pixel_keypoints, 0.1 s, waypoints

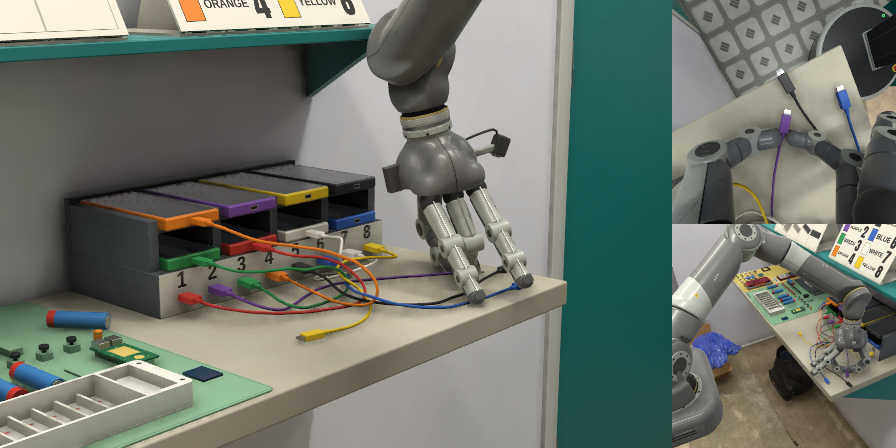R 151 59 1333, 23 95 23, 30 15 -94, 5, tips 0 -16 158, 30 120 161, 0 13 160, -30 120 162. Camera 352, -1 -98 -22

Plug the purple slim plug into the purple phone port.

R601433501618570499624574503t500502499i500496503m500496498r500496503
